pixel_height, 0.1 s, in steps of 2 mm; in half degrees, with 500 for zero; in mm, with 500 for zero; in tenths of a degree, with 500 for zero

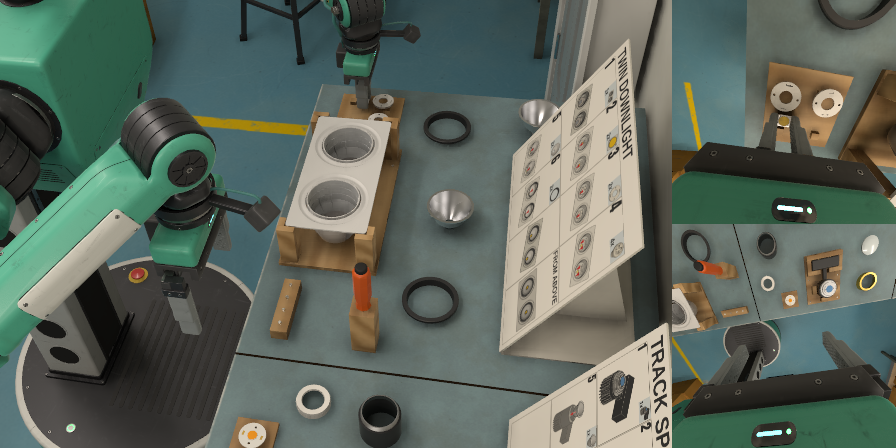R -194 749 599, 0 100 0, -19 0 -98, 110. L -13 1044 1264, 0 100 0, -21 0 -98, 18. Base. Camera 1868, -5 74 67, 100 6 0

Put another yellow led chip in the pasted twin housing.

R206280559 L363096413500500500498 B500500500
